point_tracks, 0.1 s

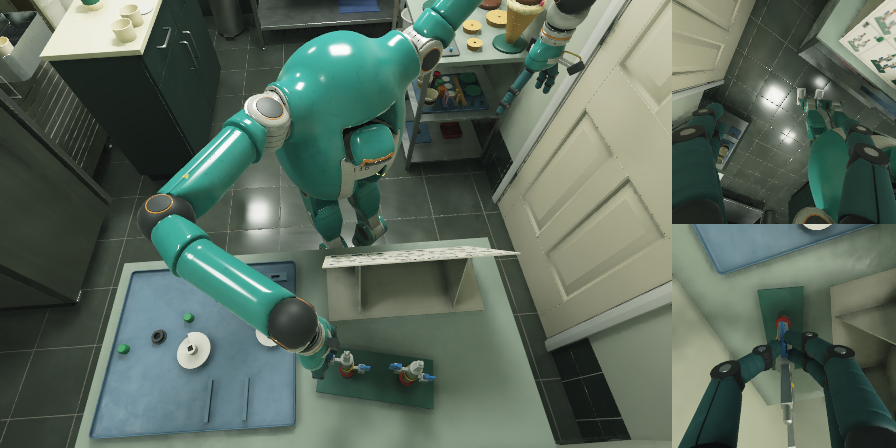R -19 264 704, 19 51 84, 15 -86 49, 1, tips 0 -9 145, 12 8 146, -12 10 146. L 453 -307 842, 3 52 86, -83 49 -26, 126, tips 0 75 145, 12 -74 147, -12 -74 147. Base. Camera 939, -3 -51 -86
0: (311.3, 340.0, 0.603)
1: (324.9, 358.8, 0.699)
2: (326.7, 348.0, 0.709)
3: (0.000, -0.009, 0.145)
4: (0.012, 0.008, 0.146)
5: (-0.012, 0.010, 0.146)
10: (546.4, 49.5, 0.739)
11: (500.8, 108.4, 0.822)
12: (542.6, 84.6, 0.861)
13: (0.000, 0.075, 0.145)
14: (0.012, -0.074, 0.147)
15: (-0.012, -0.074, 0.147)
base: (0.000, 0.000, 0.000)

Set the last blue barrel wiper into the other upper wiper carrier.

0: (311.6, 340.7, 0.607)
1: (325.1, 359.1, 0.703)
2: (326.8, 348.7, 0.713)
3: (0.000, -0.001, 0.141)
4: (0.012, 0.004, 0.145)
5: (-0.012, 0.001, 0.143)
